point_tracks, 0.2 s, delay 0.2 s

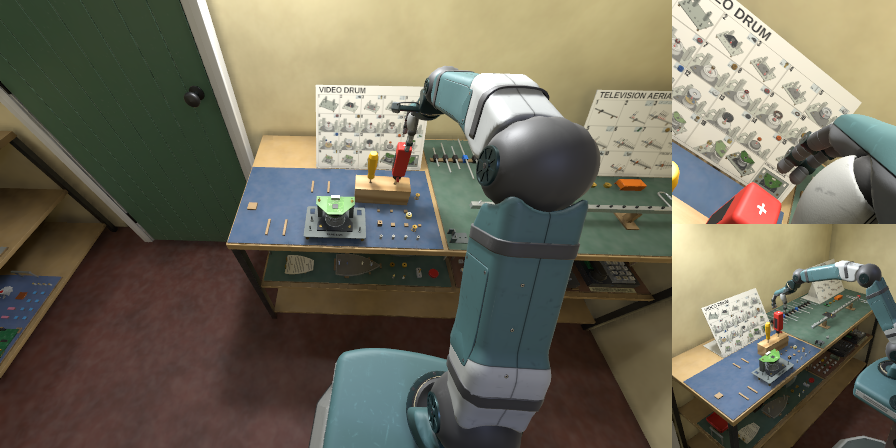R 210 -252 786, -7 59 80, 15 -79 60, 68, tips 15 5 125, 21 88 126, 4 88 125. Base. Head 10 53. Camera 729, 0 -60 -80
0: (419.8, 97.7, 0.690)
1: (406.7, 146.5, 0.760)
2: (406.4, 128.7, 0.812)
3: (0.015, 0.005, 0.125)
4: (0.021, 0.088, 0.126)
5: (0.004, 0.088, 0.125)
base: (0.000, 0.000, 0.000)
head: (0.177, 0.923)

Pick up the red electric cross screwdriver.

0: (414.7, 113.0, 0.726)
1: (402.7, 158.2, 0.796)
2: (402.5, 140.4, 0.849)
head: (0.174, 0.923)
